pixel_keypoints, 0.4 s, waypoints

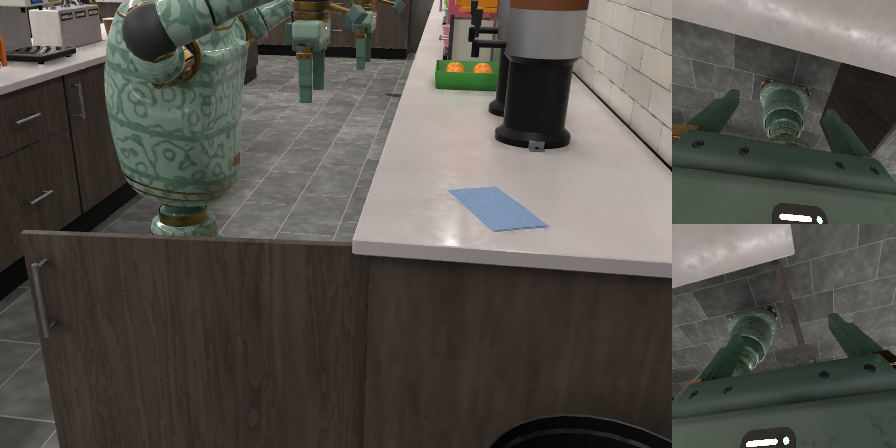R -42 -242 1200, -1 93 38, -16 37 -92, 110. L 69 -408 1671, -1 93 38, -16 37 -91, 110. Camera 1366, 1 -93 -38

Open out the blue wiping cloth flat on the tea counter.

R482294537487377534474405538 L528249525523328525529312523
